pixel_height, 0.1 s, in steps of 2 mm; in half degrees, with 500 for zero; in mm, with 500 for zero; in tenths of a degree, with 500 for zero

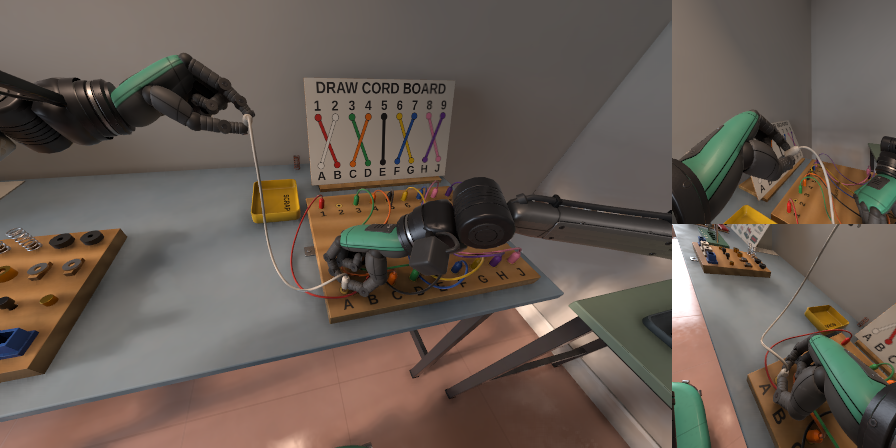R 32 325 201, -22 95 -20, -78 -5 62, 2, tips 18 34 107, 18 56 109, 6 45 63, -10 43 56, -22 42 51. L -126 115 330, 88 47 7, -30 67 -68, 2, tips 15 -34 124, 16 -57 125, 7 -45 63, -10 -43 56, -22 -42 51. Base. Camera 1166, 4 68 73, 100 -6 0

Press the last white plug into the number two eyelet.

R343284418500500500498t501512494i503487493m500500500r500500500l501499501 L240117526500500500498t501490497i502510496m500501501r500500500l500500500 B500500500
